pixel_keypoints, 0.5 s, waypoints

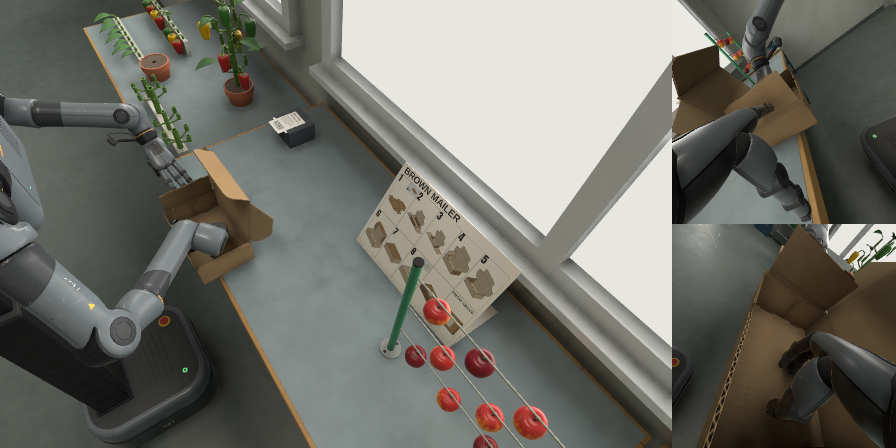R -362 78 1281, -1 60 80, -25 -78 58, 49, tips 17 14 124, 27 80 125, 6 80 124, -16 80 121. L -540 -137 1358, 6 66 75, -71 -50 50, 96, tips 17 13 122, 33 -143 96, 6 -161 91, -22 -144 97. Base. Camera 1895, 2 -60 -80

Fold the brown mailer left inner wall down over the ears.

R373507505383553508381528503t498504500i500501500m500501500r500500500 L319388491325420492344445490t500499500i496534526m500571533r504536523 B500500500
